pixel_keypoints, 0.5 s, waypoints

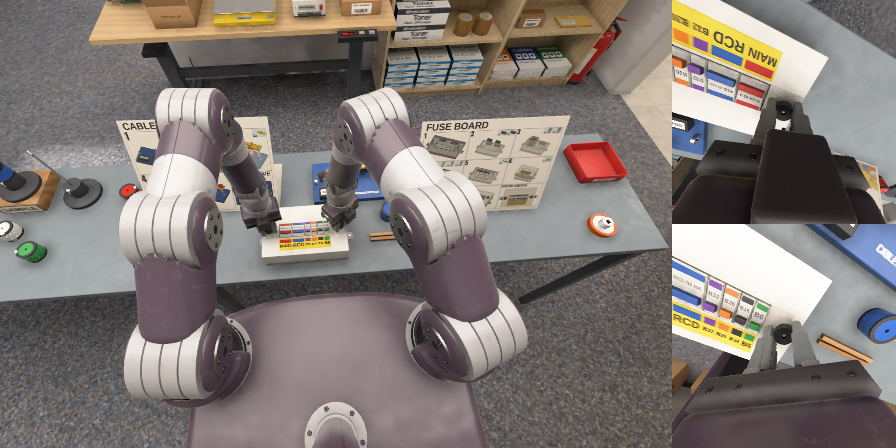R 10 -1 919, -1 45 89, 73 -60 31, 25. L -197 15 910, 0 46 89, -95 27 -14, 23. Base. Camera 906, 0 -46 -89

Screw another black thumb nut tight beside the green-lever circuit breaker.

R503467500495508497510489502 L422475500422511498441502501 B500501500
